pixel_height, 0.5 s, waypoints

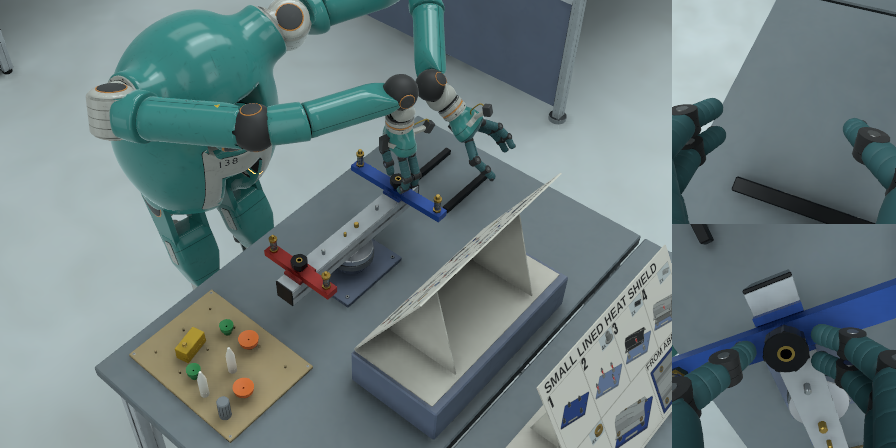R 98 1404 1463, 0 100 0, 51 0 -86, 41, tips 0 -30 146, 12 28 146, -12 28 147. L 334 1459 1574, 67 67 -33, -46 1 -89, 90, tips 0 54 146, 12 -53 147, -12 -53 146. Base. Camera 1560, -2 73 69, 100 3 0

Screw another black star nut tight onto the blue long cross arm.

R397177156501392500477t500512500i500489500m500488500 L497158101500500500501t500500500i500500500m500500501 B500500500
